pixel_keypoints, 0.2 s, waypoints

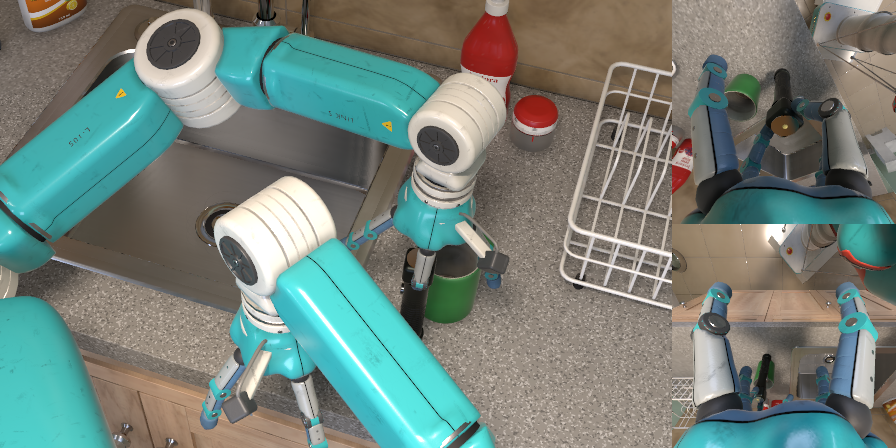R -45 146 912, 0 64 77, -43 -69 58, 126, tips 0 -73 123, 72 0 123, 0 72 123, -72 0 123. L 90 43 1071, -8 62 78, -20 76 -62, 29, tips 0 20 123, 76 0 122, 0 -22 123, -84 0 118. Camera 1215, 0 -64 -77

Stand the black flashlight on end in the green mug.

R443627500483841500418650500 L609372485594511490599474481t500493497i500500500m500510496r500500500
